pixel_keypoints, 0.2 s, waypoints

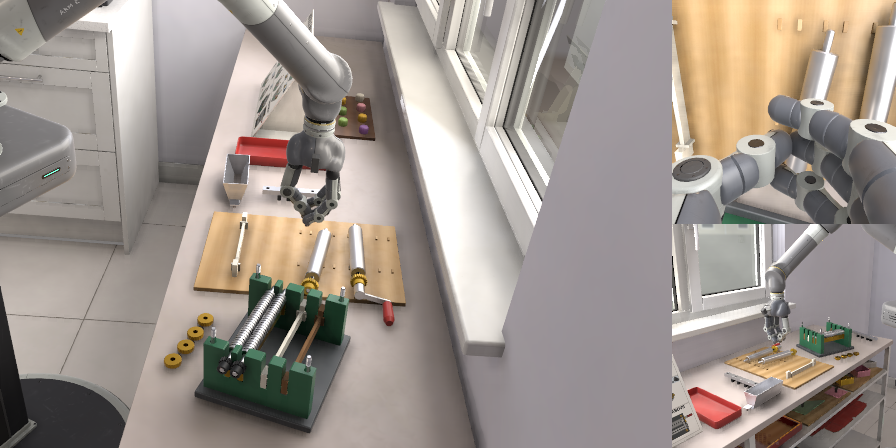R -55 -30 1379, -12 83 54, 99 11 6, 0, tips 0 -5 174, 30 -3 174, 0 12 179, -30 -1 174. Base. Camera 858, 10 -83 -54

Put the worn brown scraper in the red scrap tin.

R478399497467476497477478497t500512494i500501500m500488495r500501500
